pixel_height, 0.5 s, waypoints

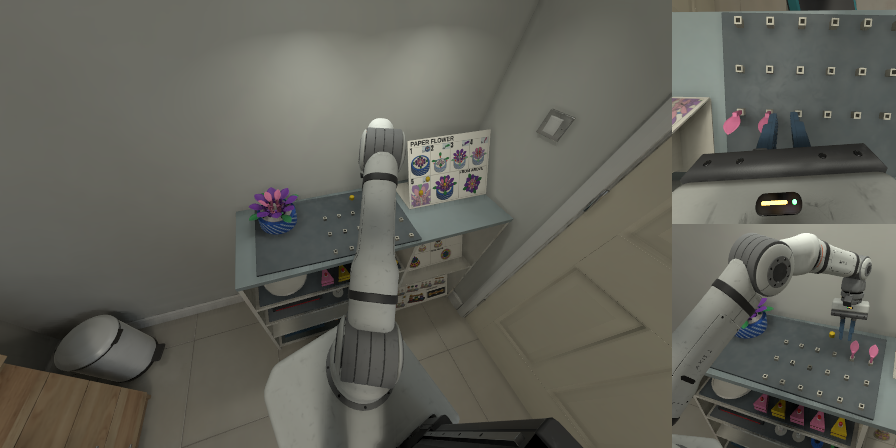R 166 608 741, 10 96 -28, -93 -1 -36, 18. Camera 724, 0 73 68, 100 0 0

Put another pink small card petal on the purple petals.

R380200066500513499500
